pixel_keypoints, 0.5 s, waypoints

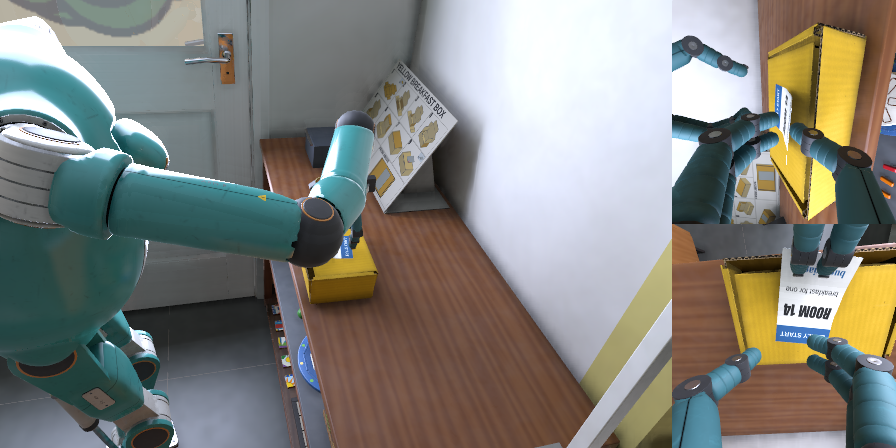R 28 17 1034, -3 79 61, -21 -61 77, 46, tips 0 -32 145, 12 31 147, -12 31 147. L -68 29 1056, 87 34 37, -49 72 49, 10, tips 0 14 146, 12 -13 146, -12 -13 146. Base. Camera 1533, 8 -79 -61

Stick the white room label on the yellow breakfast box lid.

R515439501516528498509496503t500501500i500500500m500500500 L420485515468522508473511511t500500500i500499500m500500500 B500500500
